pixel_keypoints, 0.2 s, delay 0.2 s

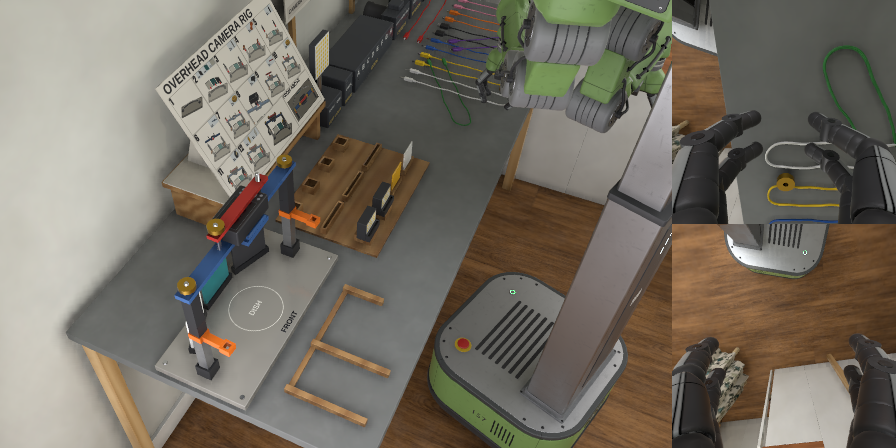R 744 -278 1709, 0 68 73, -84 -40 37, 126, tips 18 -74 147, 18 74 147, -18 74 147, -18 -74 147. L 433 -337 1797, 0 68 73, -90 -32 30, 46, tips 18 31 147, 18 -31 147, -18 -30 146, -18 31 146. Base. Camera 1133, 0 -68 -73

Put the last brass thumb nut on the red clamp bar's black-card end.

R805277498819351499762322499m500500500r500500500 L668253498646306499673317498t500500499i500500500m500500500r500500500 B516454499
